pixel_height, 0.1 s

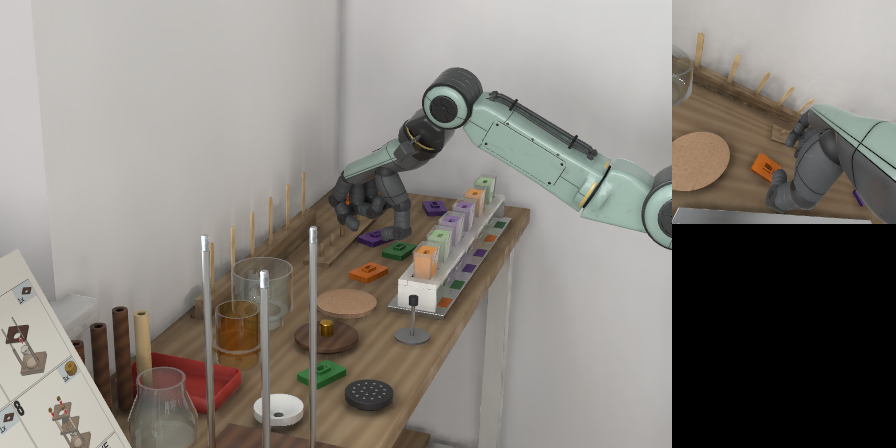R 59 615 1577, 0 100 0, -78 0 63, 27, tips 22 24 129, 22 87 131, 8 52 89, -13 49 80. Base. Camera 681, 0 35 94, 100 -1 0

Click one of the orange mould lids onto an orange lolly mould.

R369238060500500500489t500510500i500495500m500500500r500500500 B500500500
